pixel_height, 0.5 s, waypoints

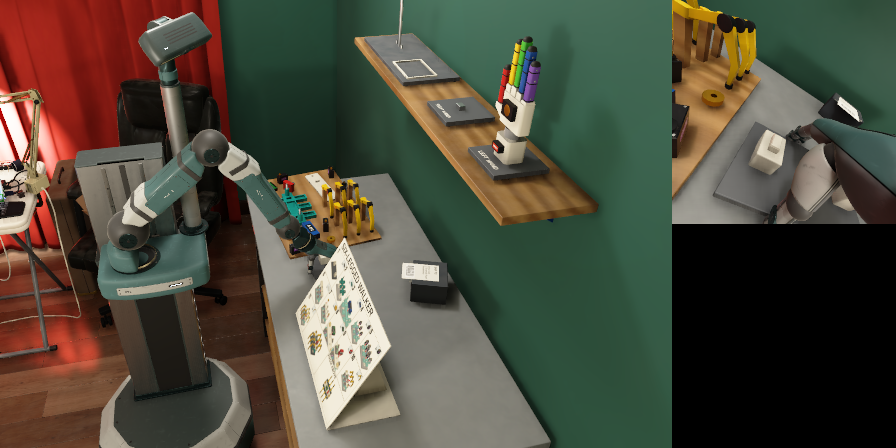R -30 1245 1500, 0 99 14, 100 -1 6, 96, tips 1 -4 122, 24 114 121, 6 116 122. Base. Camera 1258, 0 58 81, 100 0 0

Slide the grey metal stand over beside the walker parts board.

R310268011511514503493t513530502i497466507m498477503 B500500500
